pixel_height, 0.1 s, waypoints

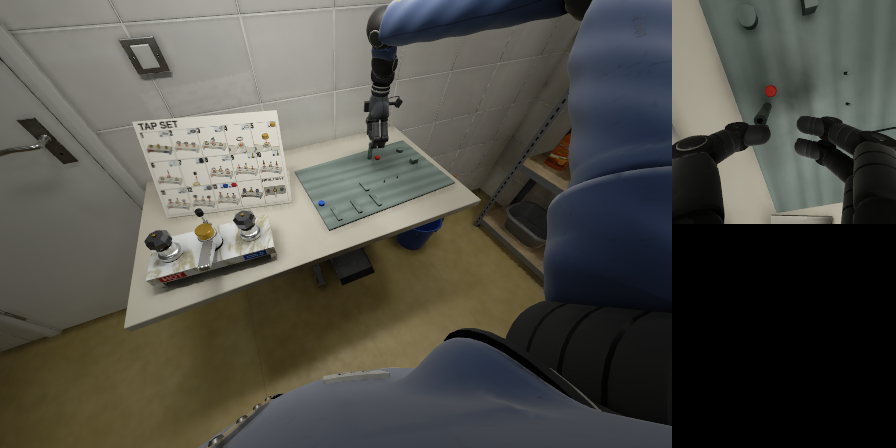R 143 485 821, -1 100 -1, 16 -1 -99, 29, tips 0 -27 158, 15 24 160, -15 24 160. Base. Camera 591, 0 77 64, 100 0 0

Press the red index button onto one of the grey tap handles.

R376140096502498499497t500503499i500499499m500498499 B500500500
